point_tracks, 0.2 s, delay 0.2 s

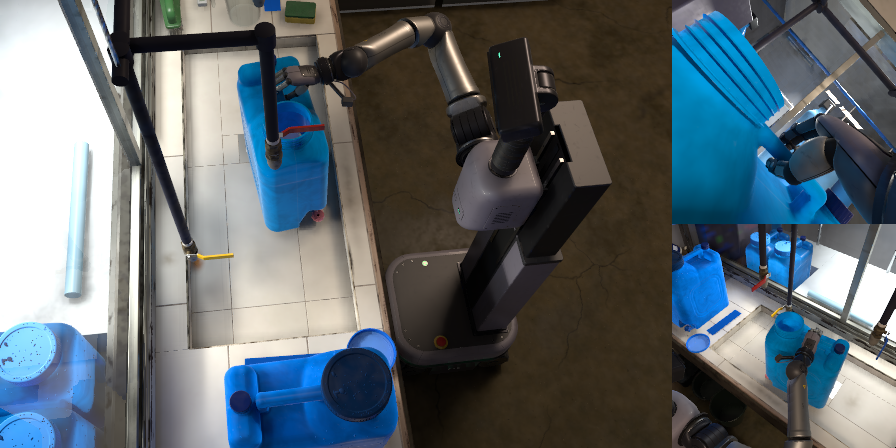R -141 -297 1572, -71 51 49, -63 -15 -76, 14, tips 13 26 103, 17 52 104, 4 53 104, -11 53 102. Camera 1566, 4 -46 -89
0: (310.3, 66.1, 1.513)
1: (280.3, 100.0, 1.585)
2: (270.2, 95.7, 1.559)
3: (0.013, 0.026, 0.103)
4: (0.017, 0.052, 0.104)
5: (0.004, 0.053, 0.104)
6: (-0.011, 0.053, 0.102)

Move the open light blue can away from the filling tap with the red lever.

0: (311.2, 65.5, 1.509)
1: (279.2, 98.6, 1.575)
2: (273.2, 96.1, 1.560)
3: (0.013, 0.043, 0.097)
4: (0.017, 0.045, 0.102)
5: (0.004, 0.051, 0.103)
6: (-0.010, 0.052, 0.101)
